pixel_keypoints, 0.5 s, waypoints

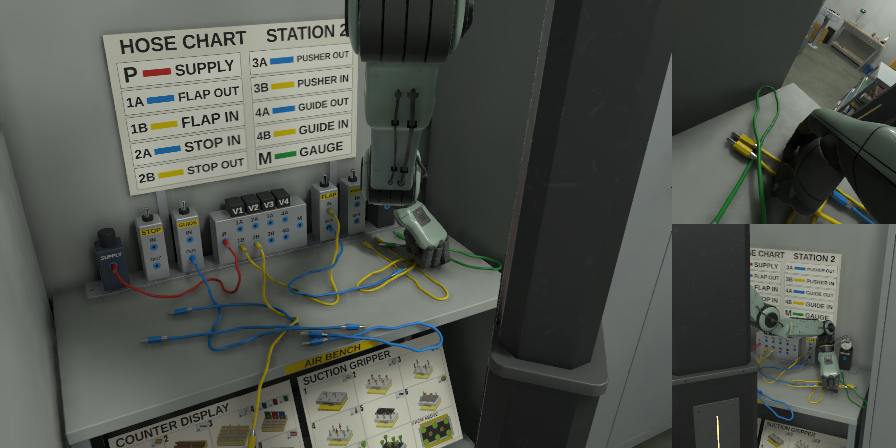R 215 92 1422, -2 77 63, 70 46 -54, 4, tips 22 40 129, 24 72 130, 8 53 89, -13 48 80. Base. Camera 733, 0 -89 -46

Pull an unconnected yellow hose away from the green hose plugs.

R592499501584553499589558502t500507500i500493500m500500500r500500499 B500500500
